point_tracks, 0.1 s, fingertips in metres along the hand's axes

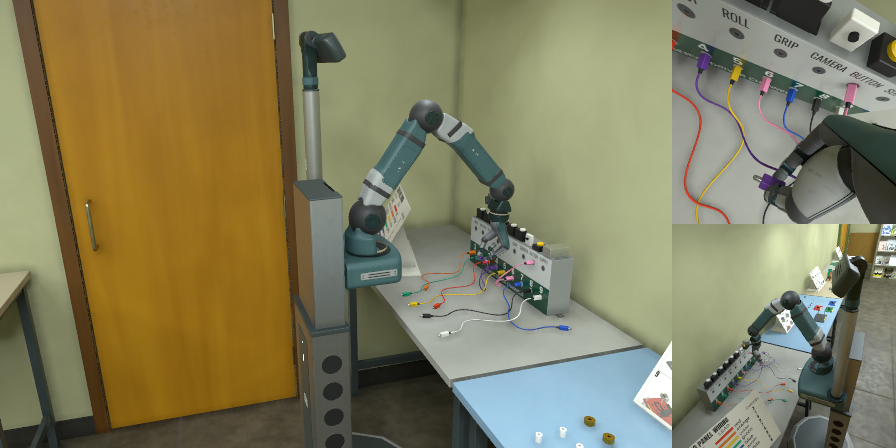R 487 108 1788, -62 71 33, 76 65 3, 0, tips 16 36 123, 16 56 124, 7 45 63. Base. Camera 812, -3 -95 -30
0: (507.6, 229.9, 1.748)
1: (479.2, 253.6, 1.787)
2: (483.8, 257.4, 1.788)
3 thumb: (0.016, 0.036, 0.123)
4 index: (0.016, 0.056, 0.124)
5 middle: (0.007, 0.045, 0.063)
base: (0.000, 0.000, 0.000)

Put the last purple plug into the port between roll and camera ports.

0: (508.2, 229.7, 1.739)
1: (481.4, 252.4, 1.799)
2: (486.0, 256.4, 1.796)
3 thumb: (0.021, 0.069, 0.105)
4 index: (0.024, 0.024, 0.104)
